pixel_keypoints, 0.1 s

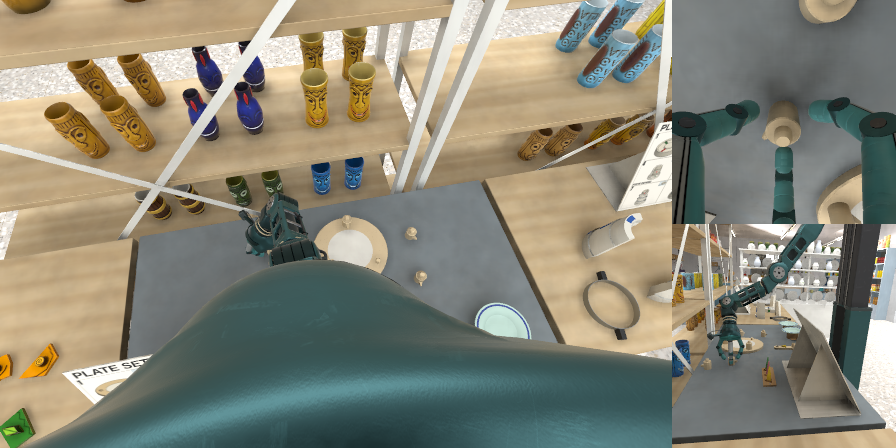R -201 83 967, 0 45 89, 96 -26 13, 51, tips 0 -34 152, 29 17 152, -29 17 152. Base. Camera 934, 0 -45 -89

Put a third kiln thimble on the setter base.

R428514500422543499448532500t500500500i500500500m500500500
